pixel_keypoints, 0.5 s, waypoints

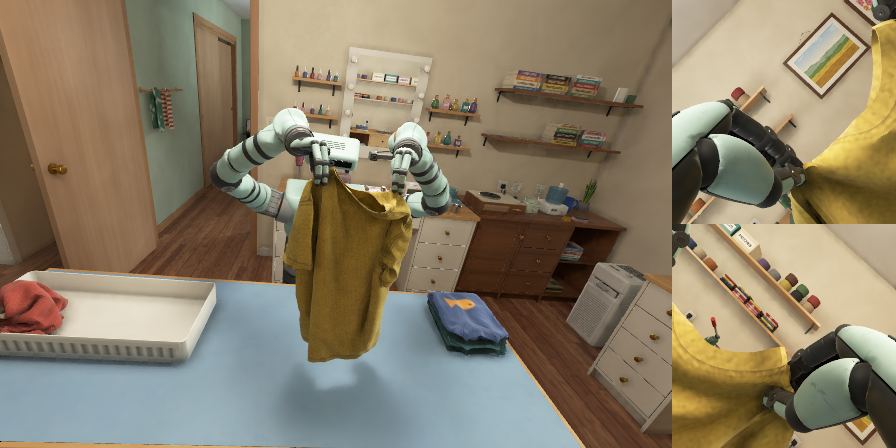R -31 -79 568, 15 96 -26, 33 -29 -90, 0, tips 16 39 102, 18 50 106, 5 46 104. L 119 -67 587, -20 93 -30, 6 32 95, 0, tips 16 -38 103, 18 -45 105, 6 -40 103. Base. Camera 1514, 11 -91 -41

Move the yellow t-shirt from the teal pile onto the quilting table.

R469427407477522365480514362t503531478i498470483m499489494 L574443408567531366569524364t503468478i498524485m498508495
